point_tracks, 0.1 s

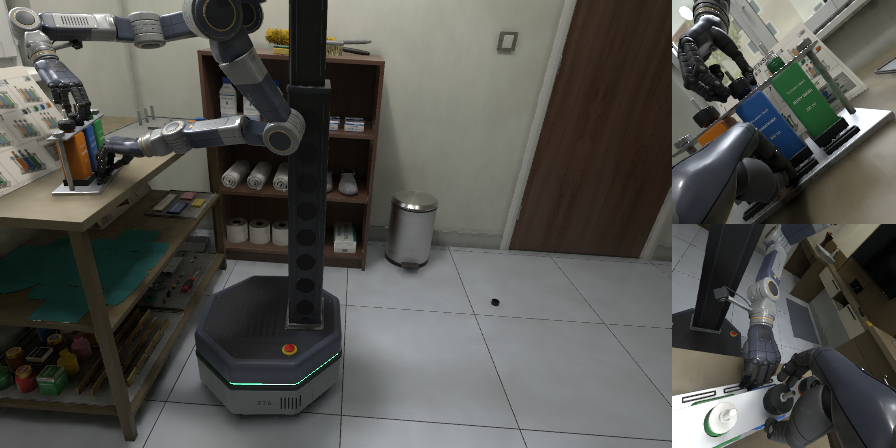R -692 -291 1092, -5 90 44, 85 27 -46, 47, tips 15 15 124, 24 77 125, 6 78 125, -9 40 66, -21 39 59. L -637 -156 1154, -62 70 35, 79 55 28, 0, tips 11 -48 121, 21 -47 125, 4 -53 127, -12 -47 121, -28 -49 110. Base. Camera 1199, 5 -89 -45
0: (63.9, 65.6, 1.039)
1: (68.2, 111.8, 1.108)
2: (82.2, 115.5, 1.077)
3: (0.015, 0.015, 0.124)
4: (0.024, 0.077, 0.125)
5: (0.006, 0.078, 0.125)
6: (-0.009, 0.040, 0.066)
7: (-0.021, 0.039, 0.059)
10: (127.1, 134.4, 1.112)
11: (111.9, 169.8, 1.157)
12: (105.2, 165.6, 1.152)
13: (0.011, -0.048, 0.121)
14: (0.021, -0.047, 0.125)
15: (0.004, -0.053, 0.127)
16: (-0.012, -0.047, 0.121)
17: (-0.028, -0.049, 0.110)
base: (0.000, 0.000, 0.000)

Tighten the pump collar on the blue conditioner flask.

0: (63.9, 65.8, 1.039)
1: (68.7, 112.0, 1.107)
2: (81.2, 115.6, 1.078)
3: (0.015, 0.021, 0.124)
4: (0.024, 0.072, 0.125)
5: (0.006, 0.072, 0.125)
6: (-0.010, 0.040, 0.066)
10: (127.4, 135.5, 1.113)
11: (112.4, 170.9, 1.159)
12: (105.7, 166.8, 1.153)
13: (0.016, -0.047, 0.122)
14: (0.021, -0.043, 0.124)
15: (0.004, -0.047, 0.124)
